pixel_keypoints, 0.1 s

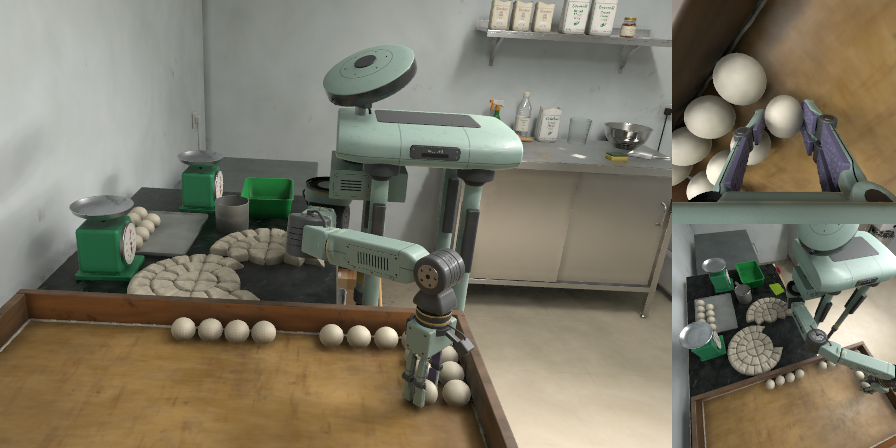R 166 311 1095, -6 93 36, -72 21 -66, 44. Base. Camera 717, 6 -93 -36

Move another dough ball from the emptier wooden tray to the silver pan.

R594650495596723493577741497
